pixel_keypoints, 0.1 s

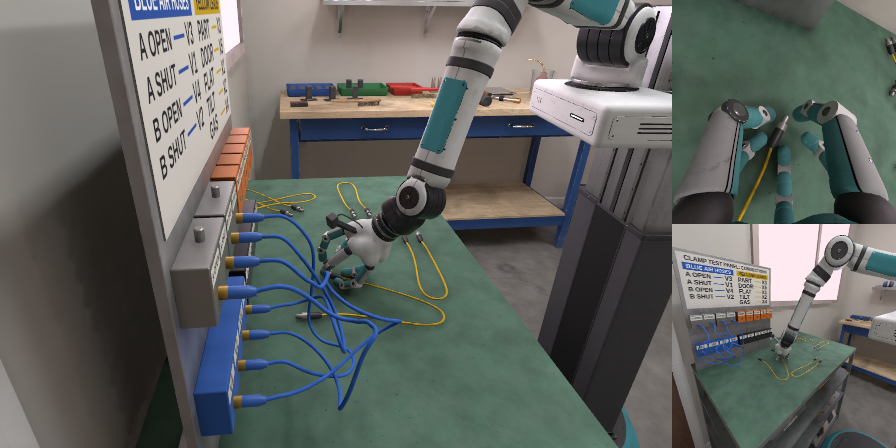R -3 92 917, -61 54 57, 59 -16 79, 45, tips 0 -30 146, 29 -9 147, 18 25 147, -18 25 146, -29 -10 146. Base. Camera 520, 1 -90 -45

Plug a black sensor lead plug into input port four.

R535522503491570511505562495t500511500i489504500m493490500r506491500l510503500 B500500500
